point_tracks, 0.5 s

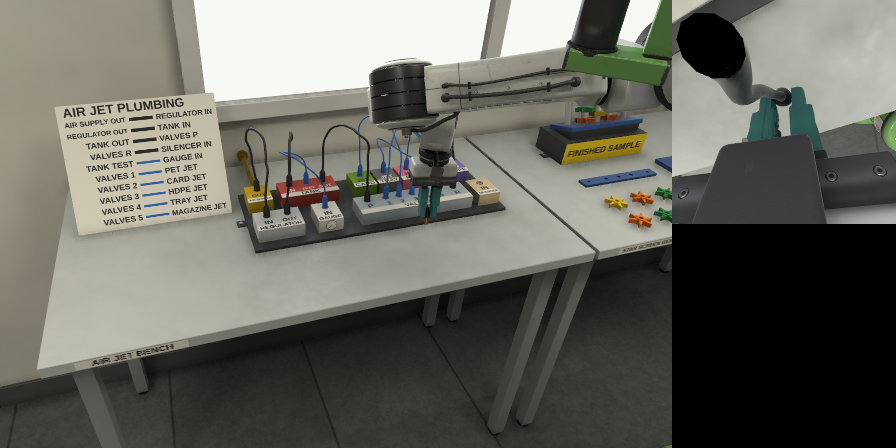R 208 -32 1205, -3 85 52, 100 -1 8, 15. Base. Camera 755, 2 -82 -57
0: (432.8, 160.6, 1.143)
1: (418.8, 208.9, 1.204)
2: (433.8, 208.7, 1.206)
base: (0.000, 0.000, 0.000)

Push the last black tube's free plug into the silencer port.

0: (472.1, 145.9, 1.180)
1: (450.9, 186.1, 1.261)
2: (456.7, 183.7, 1.271)
